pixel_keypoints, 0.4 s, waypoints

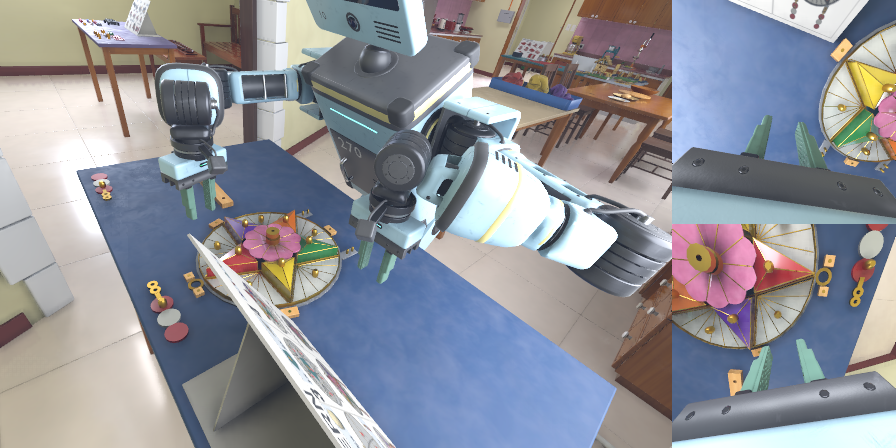R -273 -32 659, -13 80 58, -52 44 -73, 35. L 65 78 575, -14 80 58, -70 -49 51, 34. Base. Camera 495, 14 -80 -58

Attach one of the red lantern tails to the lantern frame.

R333375530348448526339465528 L551481501 B500500500
